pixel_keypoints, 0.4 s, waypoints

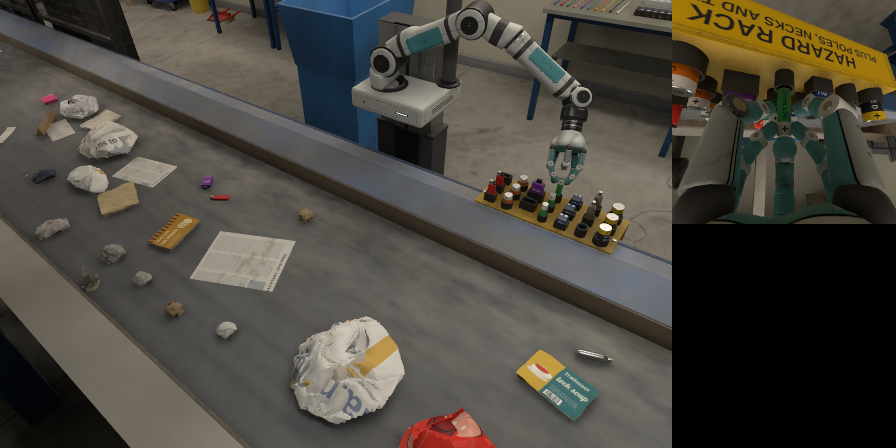R 708 -142 1529, -18 98 2, 29 7 -95, 28, tips 0 -30 147, 30 -10 146, 10 11 148, 13 -17 93, -13 -7 148. Base. Camera 1189, -8 -74 -66

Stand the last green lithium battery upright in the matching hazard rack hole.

R728383509717438504726439514t500500499i500500500m490491493r500500500l511507493 B500500500
